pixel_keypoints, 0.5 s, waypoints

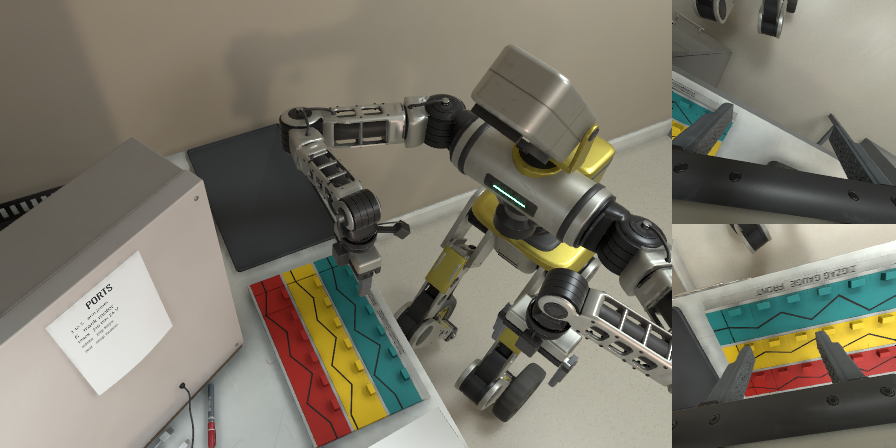R 39 102 1217, -1 61 80, 41 73 -55, 70. L 332 230 1059, -1 61 79, 69 58 -43, 110. Base. Camera 1176, 1 -61 -80

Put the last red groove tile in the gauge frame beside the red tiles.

R521522499510549499529601499 L707645500 B500500500
